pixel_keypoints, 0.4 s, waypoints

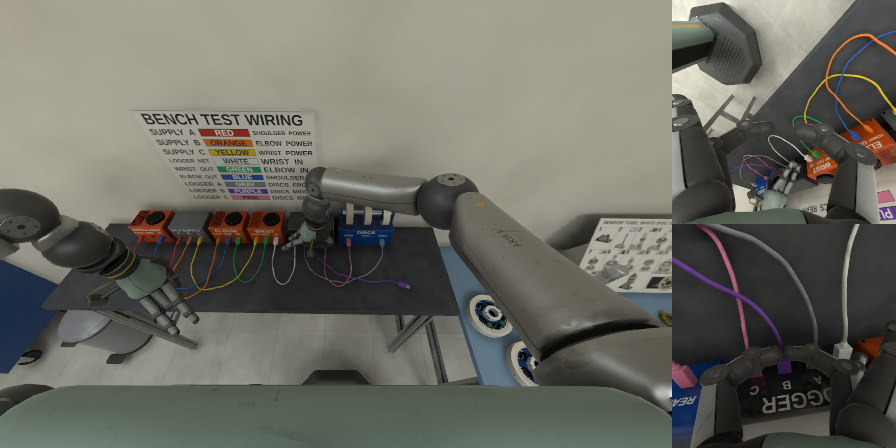R -75 79 791, -10 55 83, -99 -9 -6, 0, tips 0 -11 128, 23 103 128, 0 6 130, -23 88 140. L -387 168 557, 17 58 80, -56 -61 56, 19, tips 0 19 129, 23 -101 131, 0 -17 130, -23 -102 129. Base. Head 0 51. Camera 703, 0 -63 -78

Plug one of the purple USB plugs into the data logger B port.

R480504503481530503475530503t500508495i500500500m500487491r500504496 L303569503343588506347609498t500501501i500497497m500500500r500500500 B500500500 E500499
